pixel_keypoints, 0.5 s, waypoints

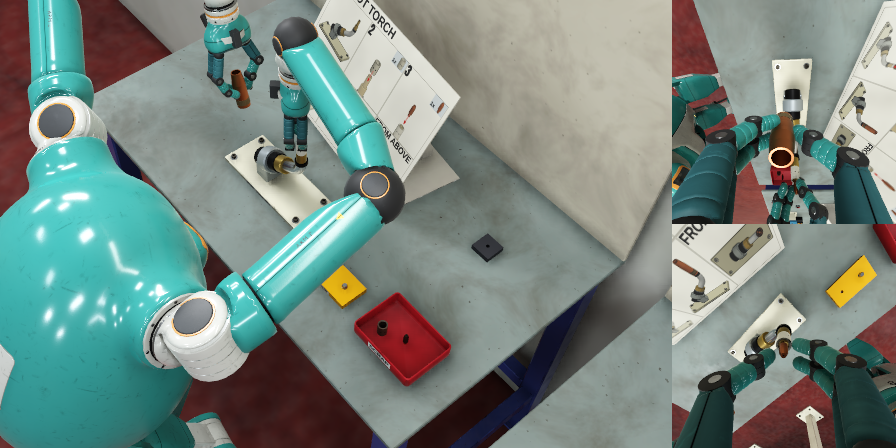R -70 -162 1612, -2 58 81, -5 81 -58, 18, tips 0 -18 145, 12 17 147, -12 17 146. L -183 -262 1671, 13 74 66, 82 -45 35, 13, tips 0 17 145, 12 -12 146, -12 -16 146. Base. Camera 2233, 2 -58 -81

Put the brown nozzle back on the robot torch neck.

R460297500462359497461374502t500507500i500491500m500494500 L390210500408290499399296502t500469483i500521490m500529484 B500500500
